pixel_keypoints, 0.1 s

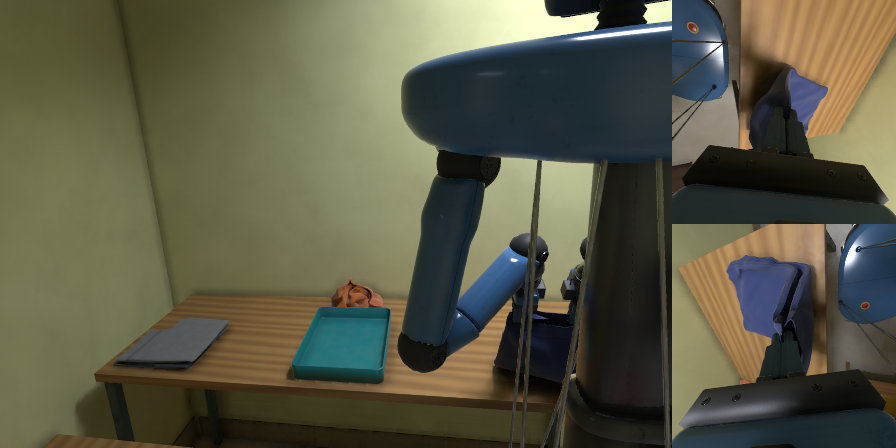R 579 226 1014, 12 77 63, -16 64 -75, 4. L 456 227 1044, 18 76 62, 13 -64 76, 6. Base. Camera 746, -7 -96 -25

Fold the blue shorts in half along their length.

R751588496737633494738642499 L686585496680630494682638500 B500500500
